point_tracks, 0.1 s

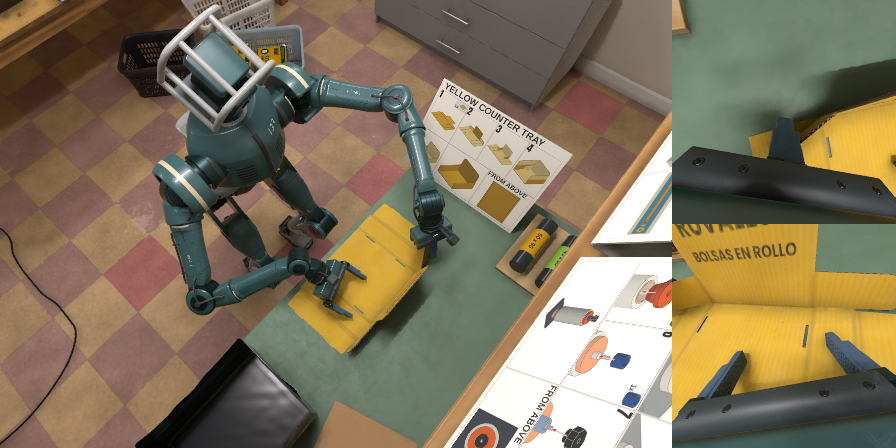R 56 209 1251, 75 51 41, -36 85 -39, 110. L 285 88 1267, 18 68 71, -91 38 -13, 0. Base. Camera 2038, -4 -43 -90
0: (322.6, 275.4, 1.201)
1: (361.5, 274.4, 1.276)
2: (346.1, 314.8, 1.226)
10: (429.9, 225.3, 1.182)
11: (428.0, 254.0, 1.266)
12: (433.9, 251.3, 1.268)
base: (0.000, 0.000, 0.000)

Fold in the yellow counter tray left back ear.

0: (323.9, 277.8, 1.217)
1: (360.7, 277.0, 1.297)
2: (345.4, 316.7, 1.247)
10: (412.7, 218.5, 1.192)
11: (414.1, 251.4, 1.262)
12: (420.2, 248.9, 1.265)
